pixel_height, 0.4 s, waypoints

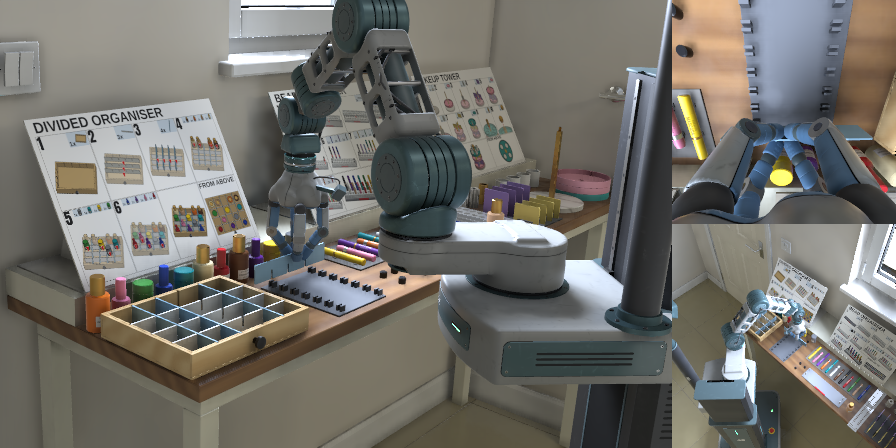R -48 530 1587, 0 100 0, -99 0 -10, 6, tips 0 -12 158, 13 0 157, 0 13 158, -13 0 157. Base. Camera 589, 1 29 96, 100 -5 0

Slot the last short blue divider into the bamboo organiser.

R291228108499486500494t500509495i487500493m500486493r511500494 B500500500
